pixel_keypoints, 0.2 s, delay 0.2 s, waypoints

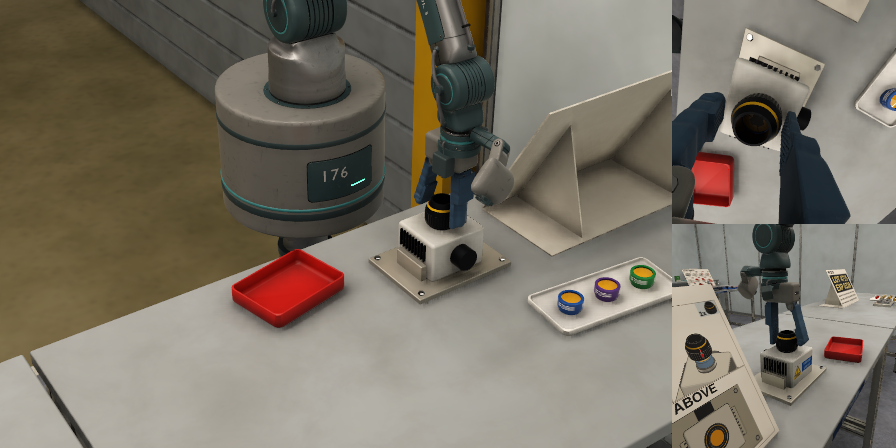R 201 -10 1806, 2 84 54, 62 42 -66, 69. Base. Camera 1082, -1 -84 -54

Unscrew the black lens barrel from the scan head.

R619398499601474501630510497 B500500500
